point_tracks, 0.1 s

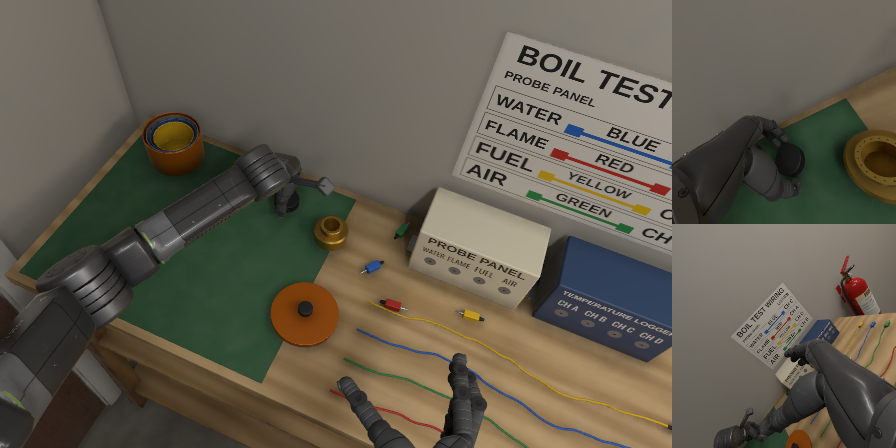R 69 153 544, -23 -70 68, 97 -12 20, 96, tips 15 -12 123, 21 106 124, 4 106 125, -13 107 122, -28 104 102. L -98 -53 1080, -8 56 83, -19 81 -56, 57, tips 15 -11 124, 24 -83 125, 6 -83 125, -10 -40 66, -22 -39 60. Base. Camera 887, 7 -56 -82
0: (448.7, 503.5, 0.463)
1: (347.9, 387.4, 0.532)
2: (458.5, 366.8, 0.555)
3: (0.015, -0.012, 0.123)
4: (0.021, 0.106, 0.124)
5: (0.004, 0.106, 0.125)
6: (-0.013, 0.107, 0.122)
7: (-0.028, 0.104, 0.102)
10: (285.5, 156.2, 0.981)
11: (280.6, 211.8, 1.059)
12: (289.8, 181.5, 1.102)
13: (0.015, -0.011, 0.124)
14: (0.024, -0.083, 0.125)
15: (0.006, -0.083, 0.125)
16: (-0.010, -0.040, 0.066)
17: (-0.022, -0.039, 0.060)
base: (0.000, 0.000, 0.000)

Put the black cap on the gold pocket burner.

0: (448.9, 503.7, 0.463)
1: (348.0, 387.5, 0.532)
2: (458.7, 366.9, 0.555)
10: (285.5, 156.1, 0.981)
11: (281.1, 210.1, 1.061)
12: (289.3, 182.9, 1.100)
13: (0.015, -0.014, 0.124)
14: (0.024, -0.078, 0.125)
15: (0.006, -0.078, 0.125)
16: (-0.010, -0.041, 0.066)
17: (-0.021, -0.038, 0.059)
